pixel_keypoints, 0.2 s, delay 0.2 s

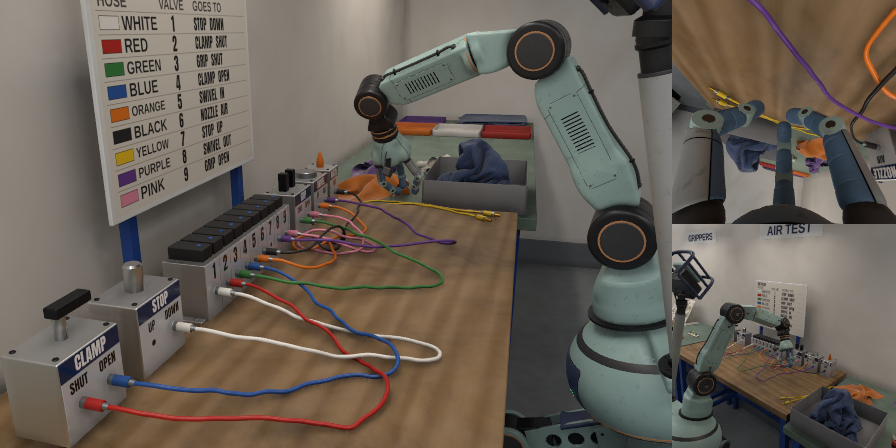R 158 -89 1451, 31 72 62, -75 -21 63, 21, tips 0 -34 146, 10 6 147, -9 5 146. Base. Camera 461, -1 -95 -30

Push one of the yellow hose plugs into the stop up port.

R571380542595446515590440523t500500500i500500500m500500500 B500500500
